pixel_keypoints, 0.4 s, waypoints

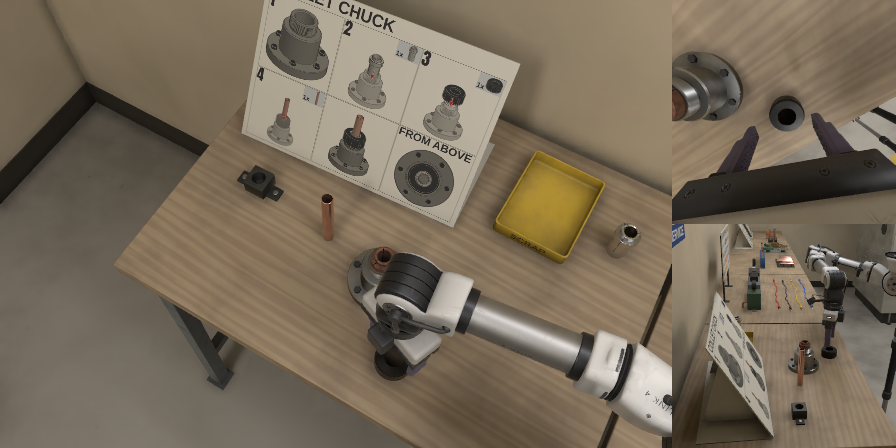R 87 177 998, 1 46 89, 60 71 -37, 74. Base. Camera 1040, -1 -46 -89

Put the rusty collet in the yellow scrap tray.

R560550473551557481559650471 B500500500
